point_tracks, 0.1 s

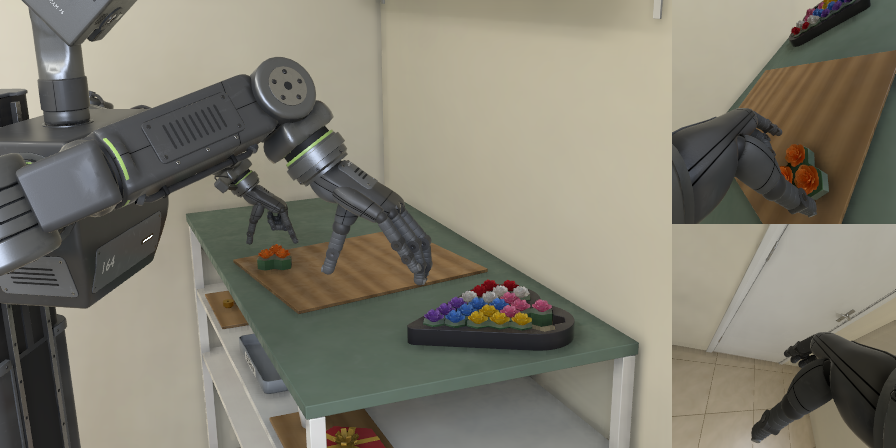R 40 45 887, 4 96 28, 97 3 -24, 81, tips 13 -10 103, 18 89 104, 3 89 105, -11 90 102, -24 88 86. L -133 32 1795, 4 97 23, -100 2 6, 59, tips 13 9 103, 13 -87 104, 6 -36 62, -8 -34 55, -18 -33 50. Base. Camera 603, -4 -96 -28
0: (370.9, 153.3, 0.854)
1: (327.0, 264.2, 0.900)
2: (421.7, 268.7, 0.875)
3: (0.013, -0.010, 0.103)
4: (0.018, 0.089, 0.104)
5: (0.003, 0.089, 0.105)
6: (-0.011, 0.090, 0.102)
7: (-0.024, 0.088, 0.086)
10: (268.8, 182.4, 1.767)
11: (253.3, 238.8, 1.797)
12: (290.4, 237.9, 1.793)
13: (0.013, 0.009, 0.103)
14: (0.013, -0.087, 0.104)
15: (0.006, -0.036, 0.062)
16: (-0.008, -0.034, 0.055)
17: (-0.018, -0.033, 0.050)
base: (0.000, 0.000, 0.000)

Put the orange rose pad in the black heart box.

0: (371.0, 152.8, 0.853)
1: (327.2, 263.8, 0.899)
2: (421.9, 268.2, 0.875)
10: (269.3, 185.3, 1.770)
11: (253.9, 241.6, 1.800)
12: (291.0, 240.7, 1.796)
13: (0.013, 0.010, 0.103)
14: (0.013, -0.088, 0.104)
15: (0.006, -0.037, 0.062)
16: (-0.009, -0.033, 0.055)
17: (-0.017, -0.033, 0.050)
